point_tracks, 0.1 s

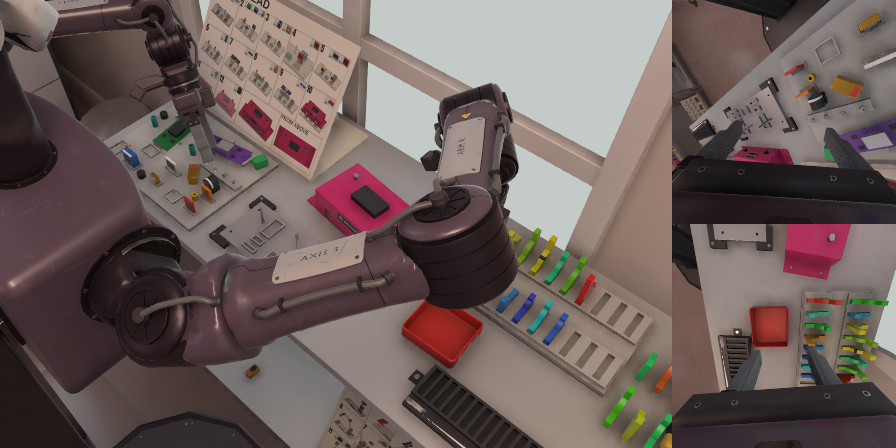R 206 41 1044, 0 63 78, 59 -63 51, 60. L -249 -147 1296, 30 89 35, -13 -32 94, 110. Base. Camera 1038, 0 -63 -77
0: (478.0, 198.9, 0.951)
1: (452.7, 265.7, 1.023)
2: (477.3, 232.7, 1.064)
10: (185.0, 89.1, 1.254)
11: (209.6, 141.1, 1.357)
12: (206.1, 155.3, 1.235)
base: (0.000, 0.000, 0.000)

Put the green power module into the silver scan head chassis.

0: (478.1, 199.3, 0.951)
1: (452.8, 266.1, 1.023)
2: (477.4, 233.1, 1.064)
10: (199.9, 91.7, 1.239)
11: (228.8, 140.9, 1.343)
12: (210.6, 162.6, 1.226)
